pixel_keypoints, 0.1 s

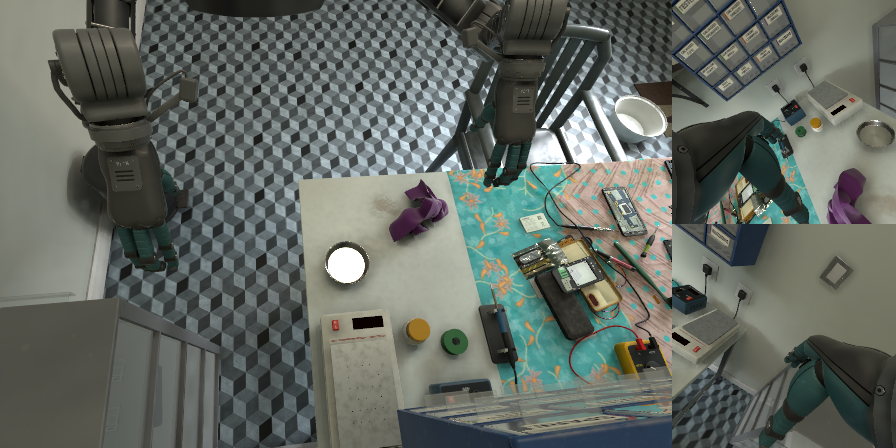R -240 1 539, -7 40 91, 10 91 -40, 96, tips 15 -12 123, 21 106 124, 4 106 125, -13 107 122. L 266 -128 671, -7 40 91, -10 -91 40, 96, tips 15 12 123, 21 -106 124, 4 -106 125, -13 -107 122. Base. Camera 859, 7 -40 -91

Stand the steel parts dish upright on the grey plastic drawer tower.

hold
